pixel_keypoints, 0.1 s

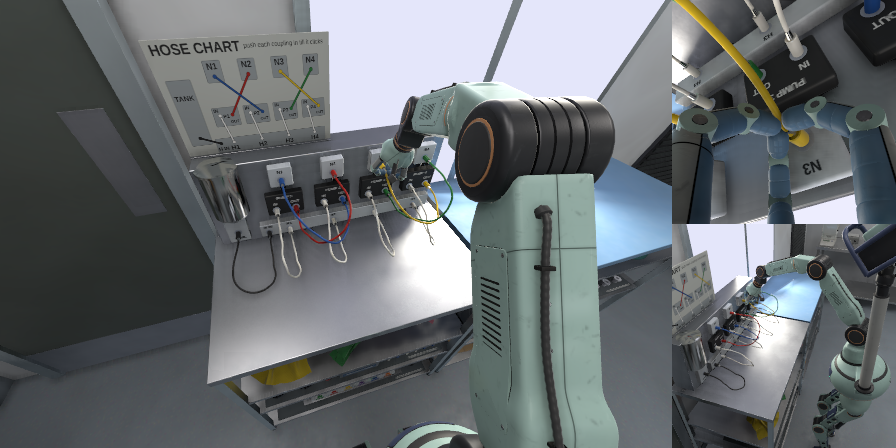R 156 -167 806, -14 29 95, -69 -71 12, 4, tips 0 -11 132, 12 0 132, -7 -2 132. Base. Head -15 45. Camera 696, 0 -71 -70

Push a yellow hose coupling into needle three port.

R560385509547419509545414507t500506497i487500495m509501494 B500500500 E499500
